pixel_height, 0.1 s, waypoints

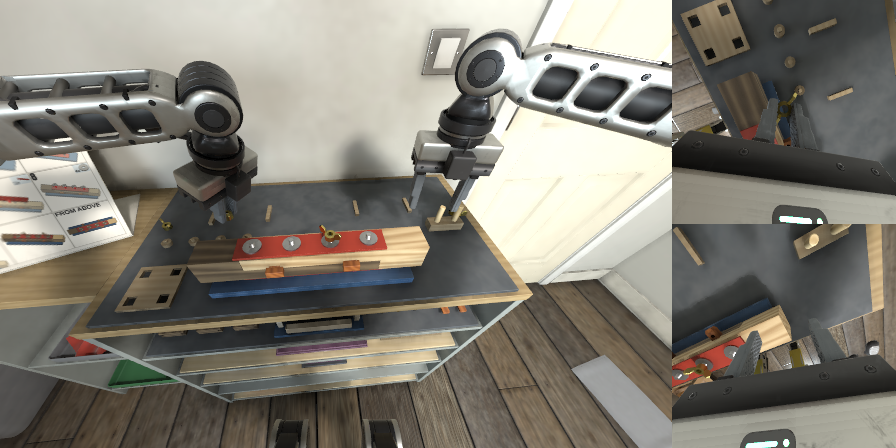R 179 262 318, 0 100 0, 99 0 -12, 62. L -205 278 311, -30 94 15, 47 1 88, 17. Base. Head 0 45. Camera 421, 0 71 71, 100 0 0

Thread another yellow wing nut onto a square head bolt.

R433201159500500500500 L245225143503475504483 B500500500 E502497
